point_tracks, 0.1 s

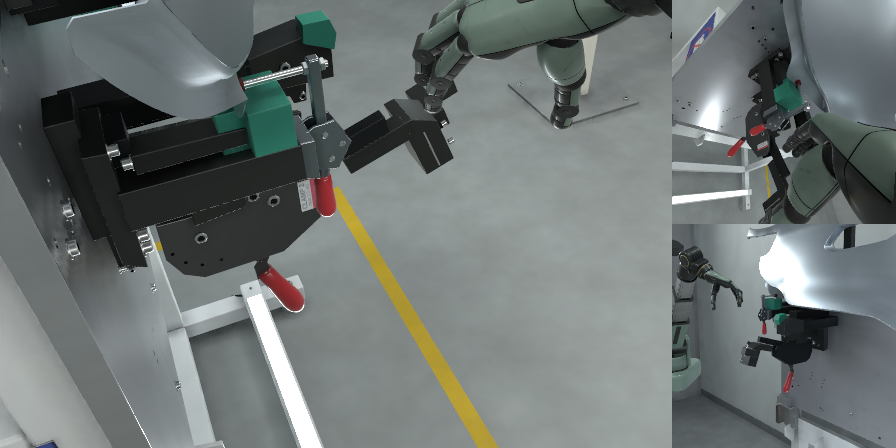R 126 -93 535, 8 44 90, -96 -19 18, 84, tips 15 0 125, 21 97 126, 4 99 125, -12 99 121. Camera 1701, -9 -74 -67
0: (524.9, -13.1, 0.428)
1: (567.2, 113.6, 0.526)
2: (432.1, 91.6, 0.544)
3: (0.015, 0.000, 0.125)
4: (0.021, 0.097, 0.126)
5: (0.004, 0.099, 0.125)
6: (-0.012, 0.099, 0.121)

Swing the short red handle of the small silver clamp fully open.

0: (502.5, 59.5, 0.430)
1: (536.6, 145.3, 0.541)
2: (412.1, 126.9, 0.549)
3: (0.015, 0.001, 0.125)
4: (0.021, 0.095, 0.126)
5: (0.004, 0.097, 0.125)
6: (-0.012, 0.096, 0.121)
